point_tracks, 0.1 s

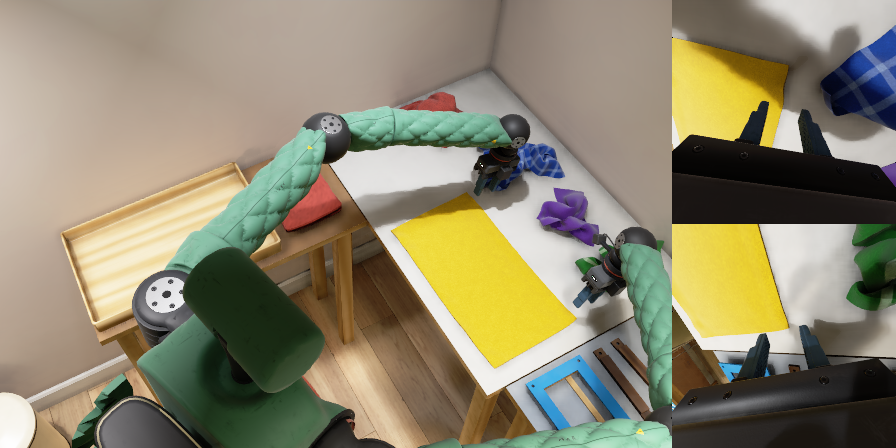R 610 186 1741, -30 65 70, 84 -17 52, 41. L 409 -97 1950, -17 65 74, 87 -25 43, 41. Base. Camera 1620, -4 -57 -82
0: (612.4, 269.0, 1.658)
1: (576.1, 301.6, 1.726)
2: (592.6, 296.1, 1.757)
10: (499.3, 155.9, 1.862)
11: (492.9, 185.1, 1.963)
12: (475.5, 190.1, 1.937)
base: (0.000, 0.000, 0.000)

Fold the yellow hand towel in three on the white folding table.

0: (609.7, 264.7, 1.640)
1: (577.9, 299.3, 1.713)
2: (594.9, 291.3, 1.741)
10: (496.3, 152.7, 1.846)
11: (492.6, 181.1, 1.948)
12: (474.2, 186.6, 1.927)
base: (0.000, 0.000, -0.001)
